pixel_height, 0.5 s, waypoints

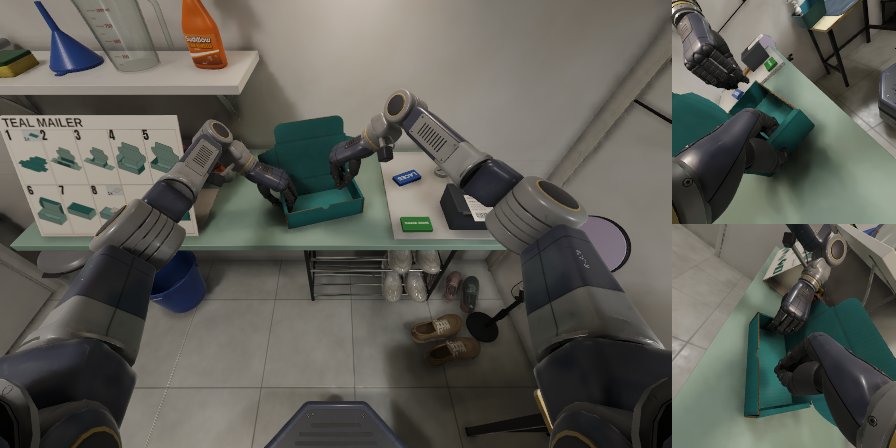R 19 453 536, -4 100 4, -98 -4 18, 0, tips 15 49 121, 22 54 126, 5 40 119, -12 51 122, -28 53 110. L -157 530 528, 8 100 -1, -100 8 4, 5, tips 11 -48 121, 20 -70 125, 5 -65 125, -12 -61 121, -28 -65 109. Base. Head 0 49. Camera 560, 0 75 66, 100 0 0

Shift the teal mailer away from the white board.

R336186079t502513492i498487494m500509504r499505501l499505500 L279208023499501501495t500476487i500519495m500509497r500502499l500501500 B500500500
